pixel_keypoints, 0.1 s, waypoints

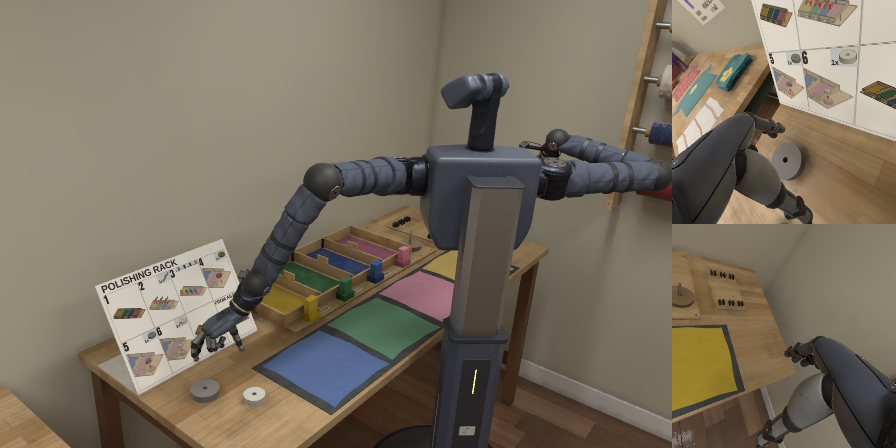R 688 -131 2110, -4 93 38, -6 -38 92, 96, tips 15 -12 123, 21 106 124, 4 106 125, -13 107 122, -28 104 102. L -307 333 1576, -3 92 38, 95 -10 31, 96, tips 15 12 123, 23 -105 125, 6 -106 126, -10 -41 66, -22 -40 59. Base. Camera 1009, 4 -93 -38

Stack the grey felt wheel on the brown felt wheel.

R699394500t500500500 L369648481393702481347714480t500500500i501497500m500500500r500501499l500500500 B500500501
